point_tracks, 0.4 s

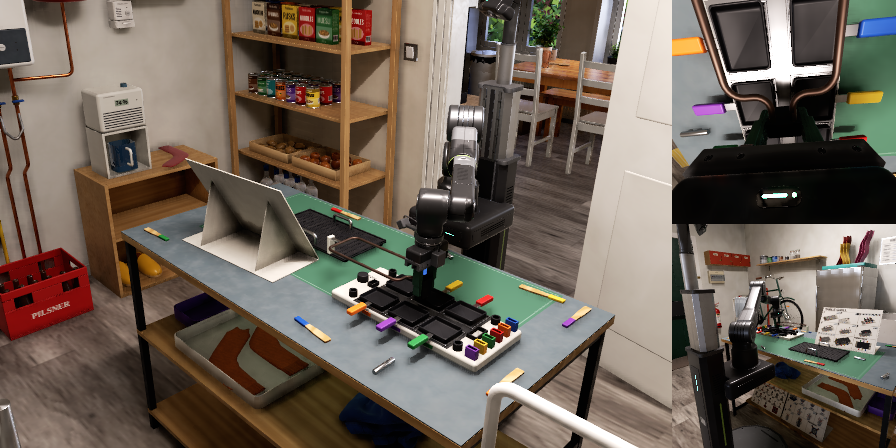R 218 158 1583, -3 91 42, 71 -28 64, 40. Base. Camera 875, 1 -92 -40
0: (426.8, 243.4, 1.532)
1: (415.0, 290.6, 1.563)
2: (430.0, 282.4, 1.602)
base: (0.000, 0.000, 0.000)

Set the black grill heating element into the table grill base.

0: (428.7, 244.3, 1.528)
1: (417.4, 290.6, 1.565)
2: (429.9, 283.7, 1.597)
base: (0.000, 0.086, 0.000)
